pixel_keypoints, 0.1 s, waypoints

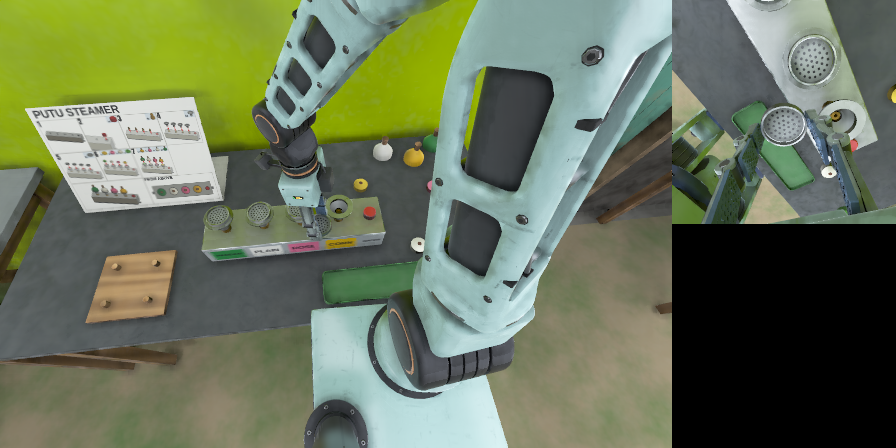R -40 -7 625, 11 52 85, 15 -85 50, 57. Base. Head -4 60. Camera 1530, 0 -50 -87

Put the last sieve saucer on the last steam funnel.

R491409559495480555500444546 B499500500
